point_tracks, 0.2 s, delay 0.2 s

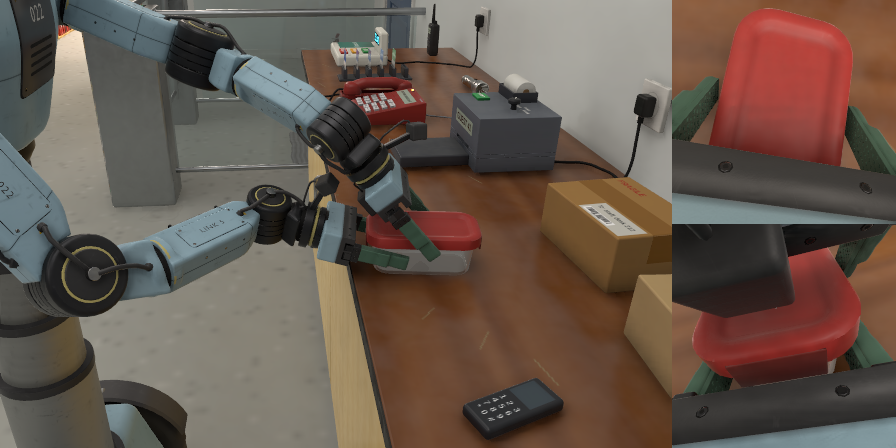R 96 36 942, 97 24 7, -5 45 -89, 78. L 138 12 928, 64 70 32, -5 45 -89, 110. Camera 485, 0 -89 -45
0: (322.0, 227.5, 0.934)
1: (396.4, 231.6, 0.986)
2: (399.1, 262.3, 0.898)
10: (376.6, 174.0, 0.890)
11: (429.6, 252.3, 0.870)
12: (422.8, 212.4, 0.986)

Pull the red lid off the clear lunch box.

0: (322.0, 227.5, 0.934)
1: (396.5, 233.0, 0.982)
2: (398.9, 260.5, 0.903)
10: (376.7, 173.7, 0.890)
11: (428.6, 245.2, 0.888)
12: (423.5, 217.3, 0.968)
